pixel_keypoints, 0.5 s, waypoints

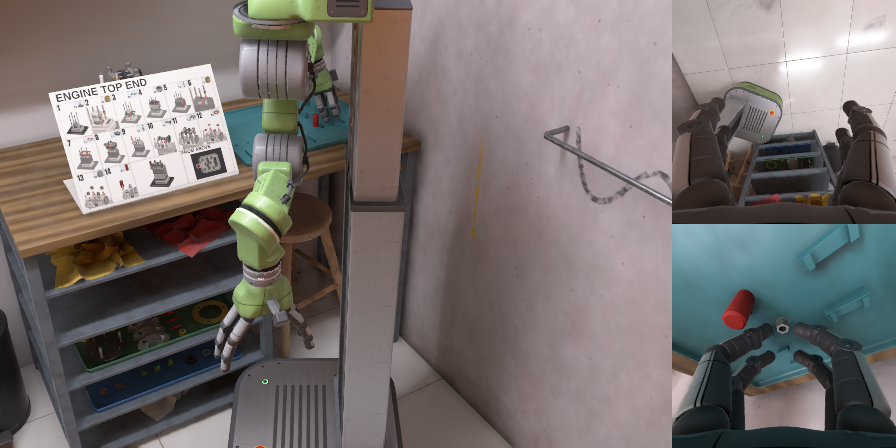R -13 -340 2286, 29 81 51, 3 -54 84, 22, tips 19 -19 147, 18 19 147, -18 19 146, -18 -19 146. L -121 208 1255, -3 84 54, -92 19 -35, 126, tips 18 74 147, 18 -74 147, -18 -74 147, -18 74 147. Base. Camera 1782, 2 -84 -54

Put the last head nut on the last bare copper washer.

R483285501495341503495335500t500503500i500497499m500496500r500503500 L426598500387698500468665500 B500500499
